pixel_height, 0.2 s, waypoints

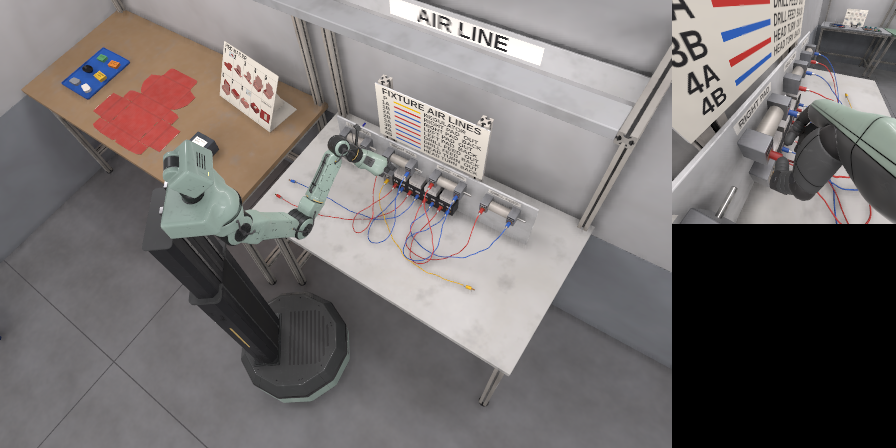R -63 1719 1273, 20 87 46, 81 12 -57, 12, tips 22 34 129, 23 78 130, 8 52 89, -13 48 79. Base. Camera 1925, -13 86 50, 99 15 0

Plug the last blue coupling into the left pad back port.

R378164224500489499500t500500500i500499500m500500500r500500501 B500500500
